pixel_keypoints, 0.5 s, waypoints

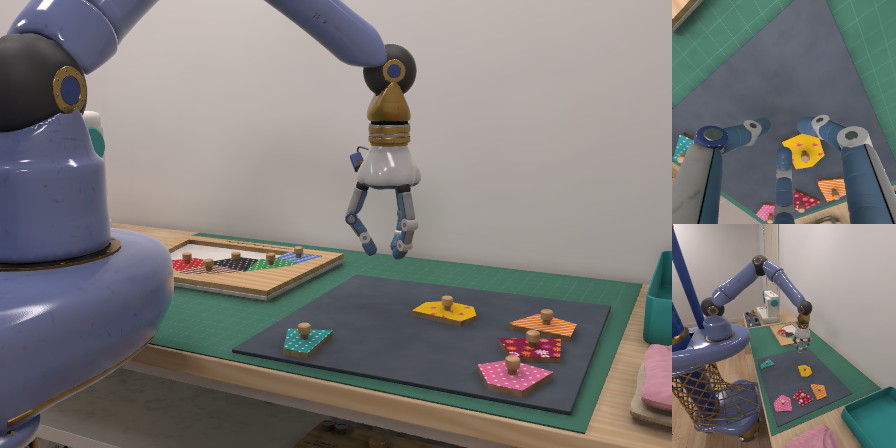R 77 32 1090, 1 98 20, 100 0 -2, 33, tips 0 -25 147, 21 12 147, -21 13 146. Base. Camera 346, -1 -98 -20

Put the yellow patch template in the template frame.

R612436445590563447631563446t500500500i501500500m500500500 B500500500
